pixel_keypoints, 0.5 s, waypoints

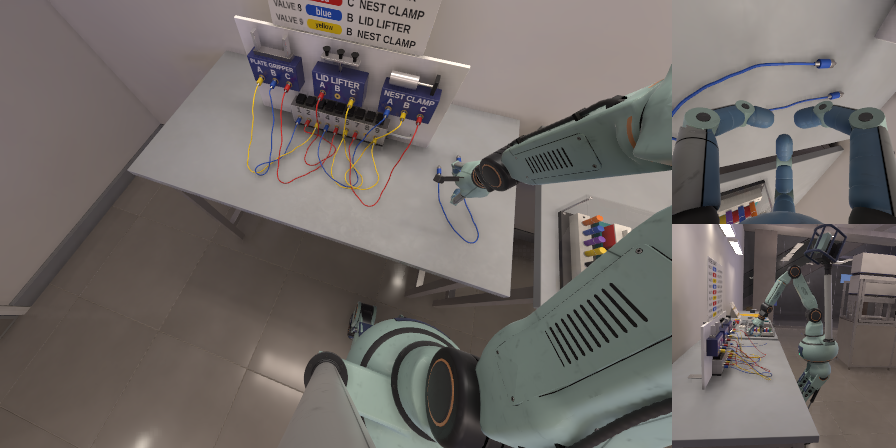R 368 -112 659, 19 -2 98, 52 -85 -11, 23, tips 0 -20 133, 17 10 133, -17 10 132. Base. Head 18 68. Camera 661, 0 -37 -93

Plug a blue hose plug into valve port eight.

R635422529607429525623415519t500500500i500500500m500500500 B500500500 E499500
